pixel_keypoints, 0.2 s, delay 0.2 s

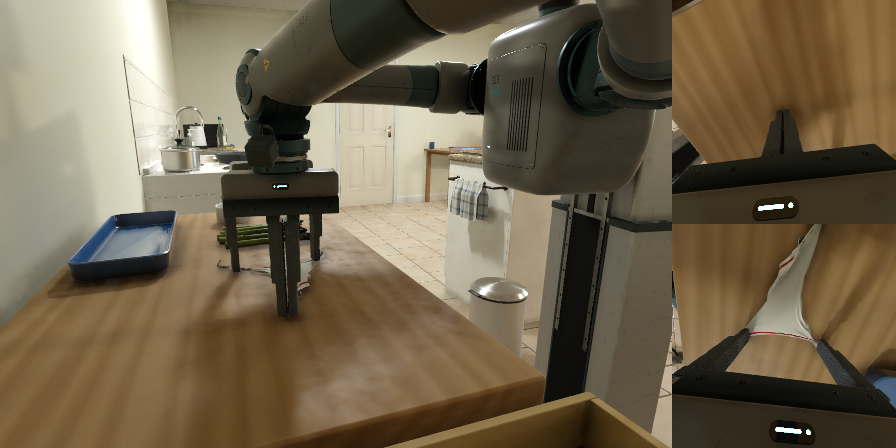R -102 58 685, 2 97 25, -94 10 -33, 127. L -60 99 498, 2 97 25, -100 4 -8, 2. Base. Camera 235, -2 -97 -24

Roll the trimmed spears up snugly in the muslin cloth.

R436449502481543503396560501 L450479480444622478465621481 B500500500
